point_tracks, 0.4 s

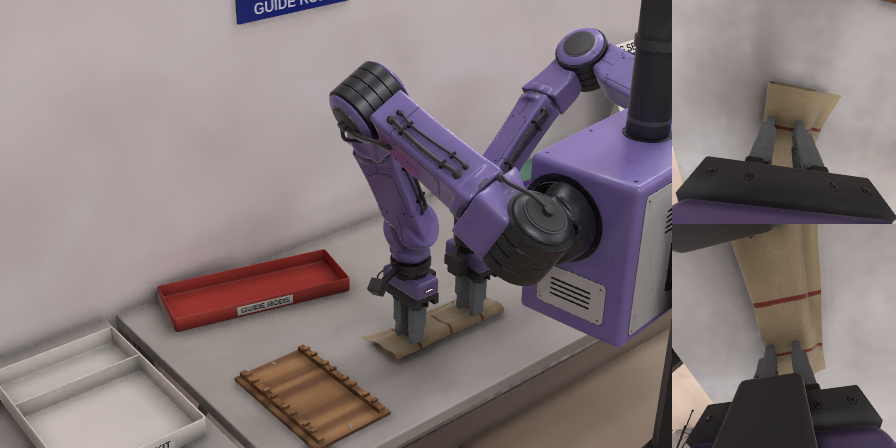R 246 147 1837, 2 89 46, -59 -36 72, 23. L 130 190 1763, 2 89 46, -59 -36 72, 26. Base. Camera 1815, -2 -89 -46
0: (471.6, 246.0, 1.782)
1: (476.9, 308.1, 1.822)
2: (460.8, 298.2, 1.853)
10: (409.5, 271.7, 1.708)
11: (400.2, 324.6, 1.780)
12: (417.0, 336.1, 1.747)
base: (0.000, 0.000, 0.000)

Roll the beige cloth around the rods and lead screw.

0: (464.2, 235.8, 1.790)
1: (468.0, 296.9, 1.833)
2: (455.0, 289.0, 1.858)
10: (402.5, 260.9, 1.716)
11: (396.0, 315.7, 1.783)
12: (407.6, 323.5, 1.760)
